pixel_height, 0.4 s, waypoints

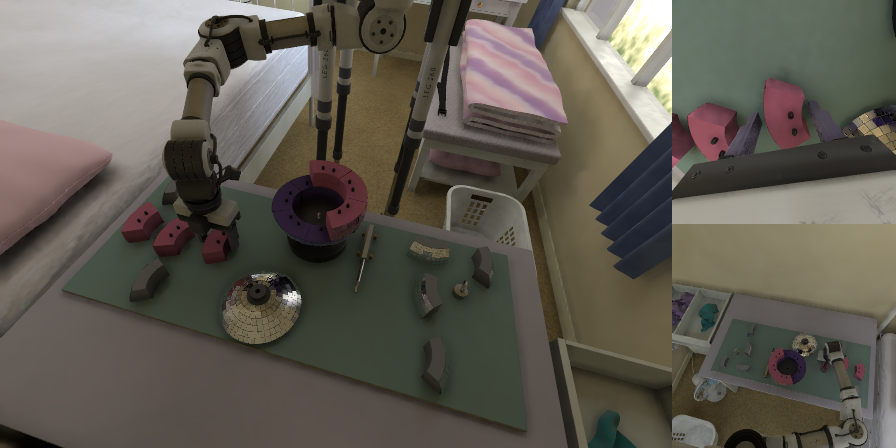R -222 568 417, 0 100 1, 97 0 -26, 66. Base. Camera 604, 5 76 64, 100 -7 0

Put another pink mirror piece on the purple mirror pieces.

R218241031500500500494 B500500500
